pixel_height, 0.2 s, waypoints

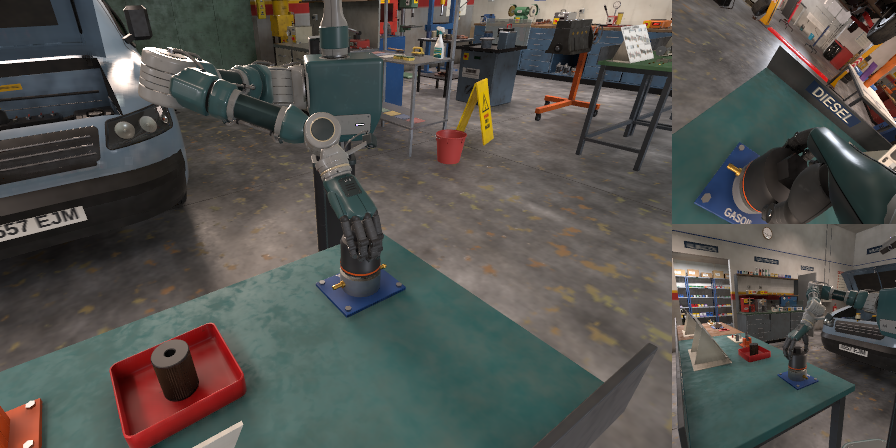R 34 419 652, 0 100 0, 53 0 -85, 73, tips 15 5 125, 21 93 126, 4 93 125, -13 89 121, -28 89 109. Base. Camera 531, -2 50 87, 100 3 0

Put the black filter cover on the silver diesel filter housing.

R359242112500555500485t501534495i499477500m500487499r500501500l500501499 B500500500
